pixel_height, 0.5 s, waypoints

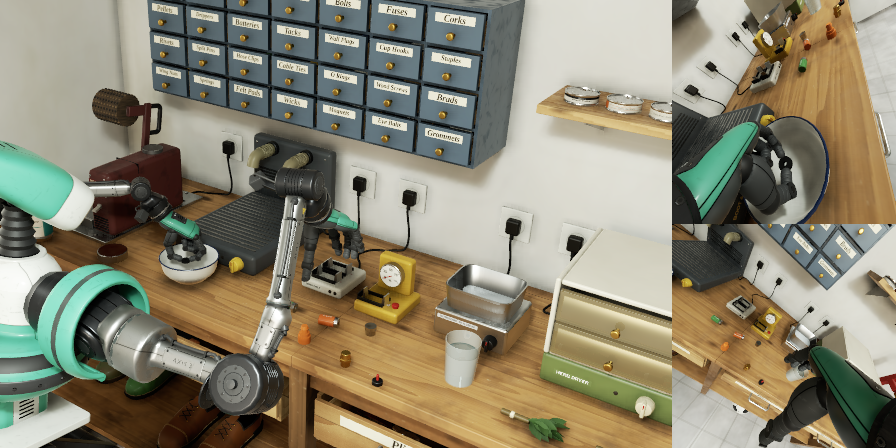R 3 688 1272, 0 100 0, 54 0 84, 96, tips 15 -12 123, 21 106 124, 4 106 125, -13 107 122, -28 104 102. L -350 973 1780, 0 100 0, -100 0 -3, 7, tips 17 -30 107, 18 -61 108, 6 -45 65, -10 -42 57, -22 -42 52. Camera 1018, 2 43 90, 100 -3 0

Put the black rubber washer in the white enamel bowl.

R323262330 L186265033500500500493t500498498i501505497m500500501r500500500l501501501
